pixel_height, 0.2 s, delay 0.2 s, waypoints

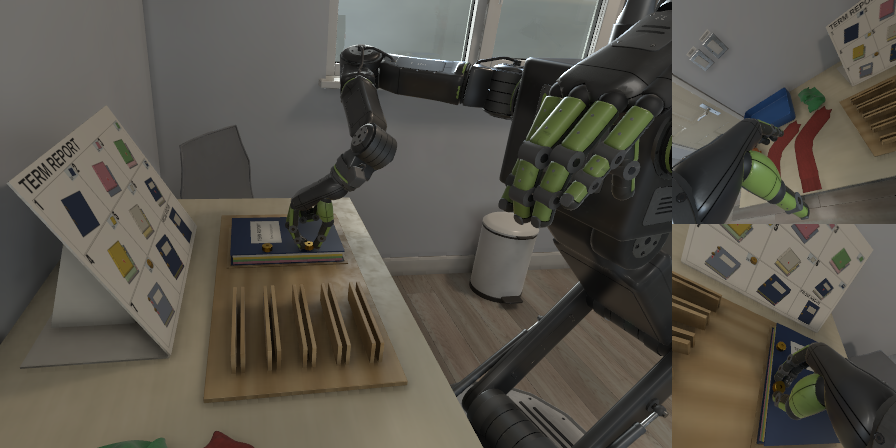R -26 417 799, 0 100 -1, -99 0 14, 12, tips 15 33 124, 24 60 125, 6 60 125, -9 40 58, -21 40 53. L 197 124 347, 0 100 0, 92 0 39, 96, tips 15 12 123, 21 -106 124, 4 -106 125, -13 -107 122, -28 -104 102. Base. Camera 466, 3 43 90, 100 -6 0

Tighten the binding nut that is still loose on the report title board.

R308241048501559500488t502513496i499494498m500495498r500500500l500501499 L572191342 B500500500
